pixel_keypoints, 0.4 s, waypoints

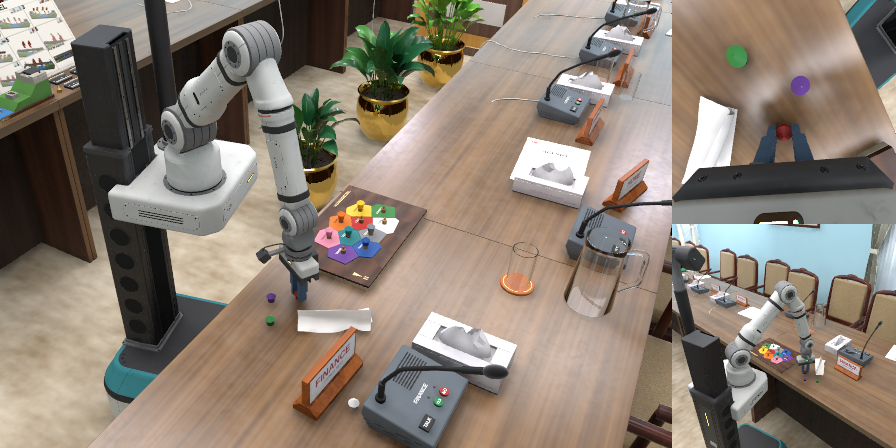R -89 165 1606, -3 80 60, -53 -52 67, 21. Base. Camera 1105, 3 -80 -59

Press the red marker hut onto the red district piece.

R463527491465590496461582487 B500500501
